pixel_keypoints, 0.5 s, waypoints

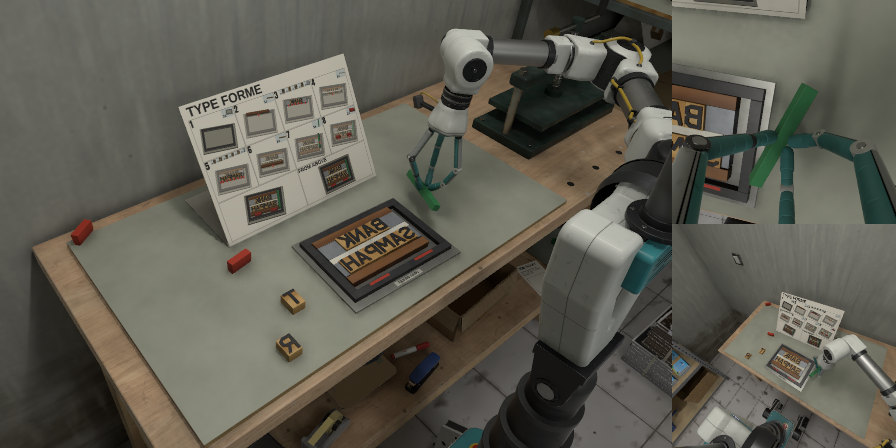R 203 -87 1262, -18 77 61, 93 -6 35, 11, tips 0 -15 199, 7 7 197, -6 8 197. Base. Camera 854, 5 -74 -67

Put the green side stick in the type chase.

R594401469576475465582471466t500507498i498495499m502495498 B500500500
